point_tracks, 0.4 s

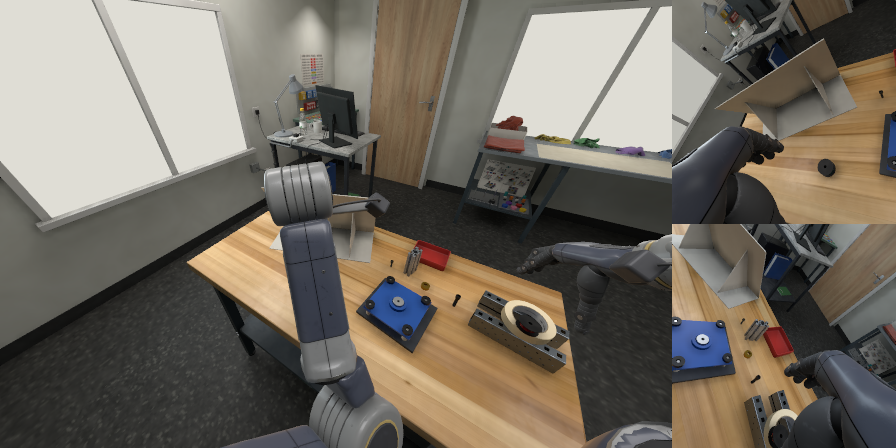R 373 122 399, 0 80 60, -8 -59 80, 96, tips 15 -12 123, 21 106 124, 4 106 125, -13 107 122, -28 104 102. L -36 62 479, 0 80 60, 8 60 -80, 96, tips 15 12 123, 21 -106 124, 4 -106 125, -13 -107 122, -28 -104 102. Base. Head -5 37. Camera 1456, 0 -80 -60
0: (596.5, 240.7, 0.327)
1: (581.2, 324.7, 0.352)
2: (524.9, 268.0, 0.445)
3: (0.015, -0.012, 0.123)
4: (0.021, 0.106, 0.124)
5: (0.004, 0.106, 0.125)
6: (-0.013, 0.107, 0.122)
7: (-0.028, 0.104, 0.102)
10: (314.8, 203.9, 0.407)
11: (318.7, 274.4, 0.433)
12: (317.3, 234.9, 0.525)
13: (0.015, 0.012, 0.123)
14: (0.021, -0.106, 0.124)
15: (0.004, -0.106, 0.125)
16: (-0.013, -0.107, 0.122)
17: (-0.028, -0.104, 0.102)
base: (0.000, 0.000, 0.000)
head: (-0.082, 0.638)

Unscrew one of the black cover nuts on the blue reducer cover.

0: (595.8, 240.6, 0.327)
1: (580.7, 324.7, 0.352)
2: (524.5, 267.9, 0.445)
10: (314.0, 204.0, 0.407)
11: (318.0, 274.4, 0.433)
12: (316.8, 234.9, 0.525)
base: (0.015, -0.050, 0.068)
